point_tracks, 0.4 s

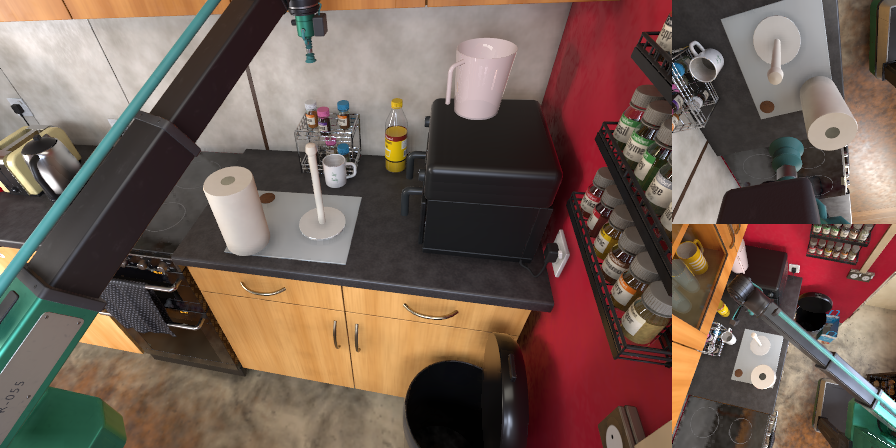R -55 -355 825, 9 72 69, -22 69 -69, 40. Camera 1752, -9 -72 -69
0: (301.6, -2.3, 0.743)
1: (313.5, 54.7, 0.846)
2: (306.2, 65.5, 0.804)

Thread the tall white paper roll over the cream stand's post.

0: (295.3, 4.5, 0.748)
1: (307.9, 60.3, 0.852)
2: (300.3, 71.3, 0.810)
